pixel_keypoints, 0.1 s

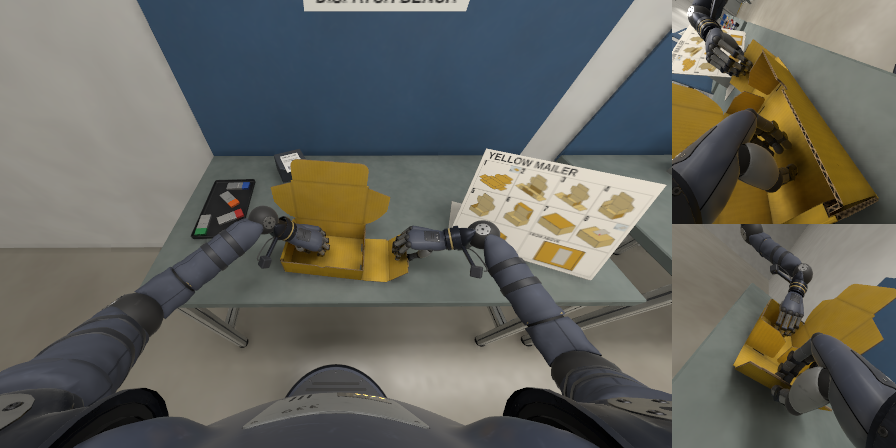R 191 98 676, -43 51 75, -89 -38 -25, 5, tips 15 32 123, 21 50 124, 4 53 125, -13 50 122, -27 52 110. L -72 91 729, 5 40 92, -99 -9 9, 22, tips 15 -28 124, 21 -64 125, 4 -65 125, -13 -66 122, -27 -68 109. Base. Head 0 52. Camera 646, 0 -62 -78

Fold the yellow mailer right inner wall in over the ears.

R591518503564548501559545504t502520494i499493497m500497498r500498500l500499500 L471525514469541512484544511t500500500i501490502m500500500r500499500l500500500 B500500500
